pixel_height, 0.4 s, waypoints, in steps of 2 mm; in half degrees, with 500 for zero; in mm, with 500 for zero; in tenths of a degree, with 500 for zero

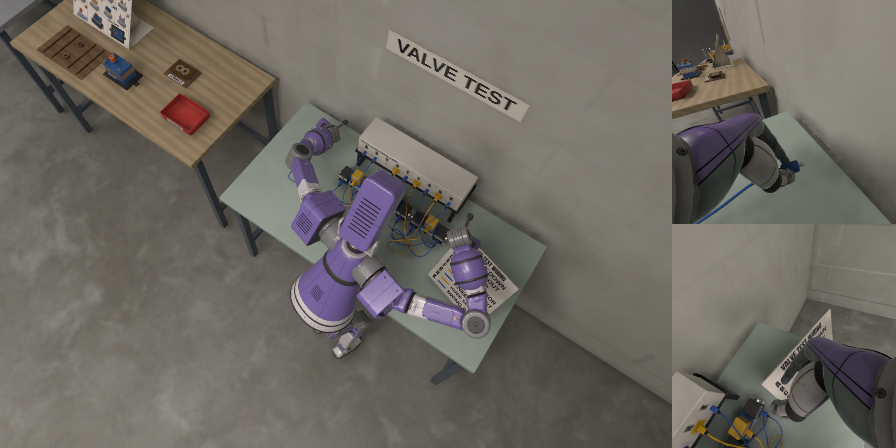R 527 1786 756, -12 78 61, 82 43 -39, 15, tips 15 26 124, 15 68 125, 7 44 74, -10 40 66. L 22 2124 1464, 30 90 31, 72 0 -69, 1, tips 15 -34 124, 16 -57 125, 6 -44 66, -10 -41 58. Base. Camera 2198, 2 91 41, 100 -2 0

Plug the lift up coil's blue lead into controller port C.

R462235206500500500501t500500500i500500500m500500500r500500500 L330128044500504499499t503478491i504521491m500500497r500499499 B500500500
